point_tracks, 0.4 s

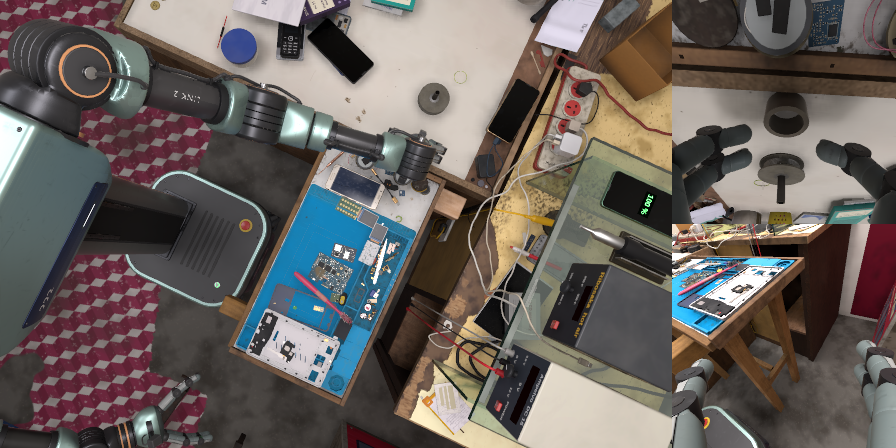R -326 441 1098, 84 -17 51, 15 99 8, 126, tips 0 -75 146, 12 74 147, -12 74 147. L 197 -205 1127, 17 -33 93, -91 -42 2, 53, tips 0 36 133, 12 -34 134, -12 -34 134. Camera 1912, 0 -6 -100
0: (145.8, 427.3, 1.036)
1: (193.2, 378.0, 1.092)
2: (204.0, 436.3, 1.103)
3: (0.000, -0.075, 0.146)
4: (0.012, 0.074, 0.147)
5: (-0.012, 0.074, 0.147)
10: (414.3, 148.1, 1.016)
11: (401.5, 133.4, 1.128)
12: (428.5, 145.7, 1.126)
13: (0.000, 0.036, 0.133)
14: (0.012, -0.034, 0.134)
15: (-0.012, -0.034, 0.134)

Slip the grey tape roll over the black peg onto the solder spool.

0: (145.8, 427.2, 1.036)
1: (193.2, 377.9, 1.092)
2: (204.0, 436.2, 1.103)
10: (413.8, 148.9, 1.025)
11: (401.0, 134.2, 1.137)
12: (427.9, 146.4, 1.136)
14: (0.012, -0.035, 0.134)
15: (-0.012, -0.035, 0.134)
